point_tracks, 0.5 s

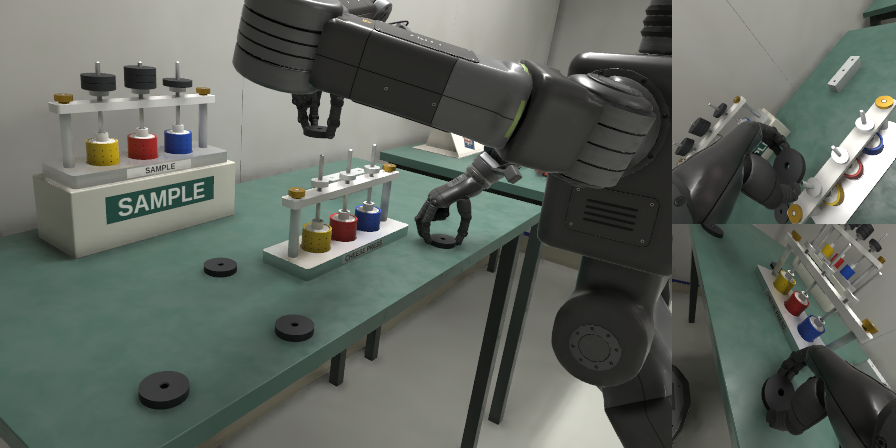R 220 28 1156, -10 93 35, -99 -8 -8, 49, tips 15 11 124, 24 75 125, 6 75 125, -10 42 56, -22 42 51. L -28 -171 971, -9 93 35, 56 34 -75, 49, tips 15 -15 124, 24 -79 126, 6 -79 125, -10 -42 56, -22 -41 51. Base. Camera 1272, 9 -93 -35
0: (450.8, 181.5, 1.114)
1: (456.6, 237.8, 1.158)
2: (424.4, 235.2, 1.153)
3: (0.015, 0.011, 0.124)
4: (0.024, 0.075, 0.125)
5: (0.006, 0.075, 0.125)
6: (-0.010, 0.042, 0.056)
7: (-0.022, 0.042, 0.051)
10: (325.3, 54.5, 0.928)
11: (330.1, 129.7, 0.945)
12: (309.0, 121.6, 0.996)
13: (0.015, -0.015, 0.124)
14: (0.024, -0.079, 0.126)
15: (0.006, -0.079, 0.125)
16: (-0.010, -0.042, 0.056)
17: (-0.022, -0.041, 0.051)
base: (0.000, 0.000, 0.000)

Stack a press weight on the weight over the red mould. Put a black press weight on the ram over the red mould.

0: (451.0, 181.8, 1.114)
1: (453.1, 237.8, 1.159)
2: (427.9, 235.7, 1.154)
3: (0.017, 0.033, 0.121)
4: (0.022, 0.065, 0.123)
5: (0.006, 0.064, 0.122)
10: (356.7, 63.4, 0.975)
11: (357.7, 134.1, 0.997)
12: (342.0, 127.7, 1.039)
13: (0.016, -0.036, 0.120)
14: (0.023, -0.068, 0.124)
15: (0.006, -0.068, 0.123)
16: (-0.010, -0.043, 0.056)
17: (-0.021, -0.041, 0.051)
